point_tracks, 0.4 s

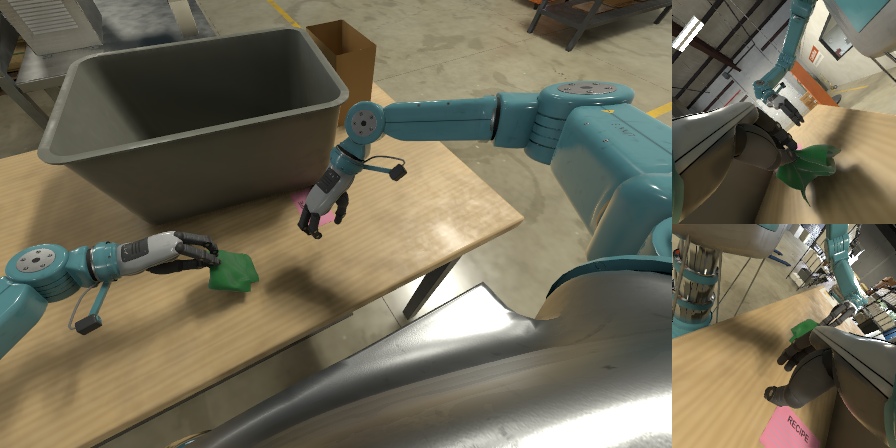R -19 3 584, 1 58 82, -80 50 -35, 39, tips 16 20 124, 21 73 125, 4 73 125. L -238 68 525, 56 24 79, -72 62 32, 0, tips 15 -40 125, 24 -52 126, 4 -51 125. Head -27 55. Camera 564, 0 -57 -82
0: (324.1, 185.5, 0.486)
1: (337.2, 217.9, 0.594)
2: (314.8, 231.7, 0.574)
3: (0.016, 0.020, 0.124)
4: (0.021, 0.073, 0.125)
5: (0.004, 0.073, 0.125)
10: (138.8, 247.8, 0.430)
11: (206.7, 261.7, 0.528)
12: (212.8, 255.6, 0.522)
13: (0.015, -0.040, 0.125)
14: (0.024, -0.052, 0.126)
15: (0.004, -0.051, 0.125)
head: (-0.469, 0.960)

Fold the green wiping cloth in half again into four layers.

0: (324.0, 185.6, 0.486)
1: (337.2, 217.9, 0.594)
2: (314.8, 231.7, 0.574)
4: (0.021, 0.074, 0.125)
10: (118.7, 269.3, 0.447)
11: (188.2, 279.0, 0.545)
12: (193.8, 273.3, 0.538)
13: (0.018, -0.069, 0.111)
14: (0.019, -0.033, 0.117)
15: (0.005, -0.042, 0.121)
